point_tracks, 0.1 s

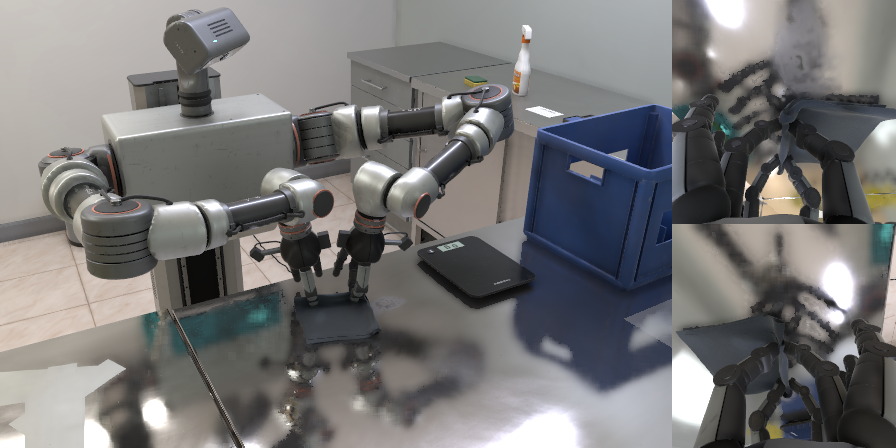R -47 141 1297, 18 86 48, -15 -46 88, 0, tips 0 -13 145, 23 80 144, 0 5 148, -23 80 144. L 36 135 1309, -18 89 43, 15 45 -88, 1, tips 0 12 145, 23 -79 145, 0 -7 146, -23 -79 145. Base. Camera 730, -1 -90 -44
0: (298.5, 242.9, 1.239)
1: (311.7, 297.1, 1.288)
2: (310.5, 291.3, 1.306)
3: (0.000, -0.013, 0.145)
4: (0.023, 0.080, 0.144)
5: (0.000, 0.005, 0.148)
6: (-0.023, 0.080, 0.144)
10: (364.6, 238.0, 1.258)
11: (353.8, 293.8, 1.299)
12: (352.0, 288.0, 1.318)
13: (0.000, 0.012, 0.145)
14: (0.023, -0.079, 0.145)
15: (0.000, -0.007, 0.146)
16: (-0.023, -0.079, 0.145)
base: (0.000, 0.000, 0.000)

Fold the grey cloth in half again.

0: (298.7, 242.6, 1.239)
1: (313.0, 302.7, 1.270)
2: (309.5, 285.6, 1.324)
3: (0.000, -0.035, 0.145)
4: (0.023, 0.097, 0.134)
5: (0.000, 0.032, 0.147)
6: (-0.023, 0.098, 0.133)
10: (364.7, 237.9, 1.258)
11: (355.6, 298.9, 1.283)
12: (350.5, 283.0, 1.335)
13: (0.000, 0.034, 0.145)
14: (0.023, -0.099, 0.132)
15: (0.000, -0.031, 0.147)
16: (-0.023, -0.098, 0.132)
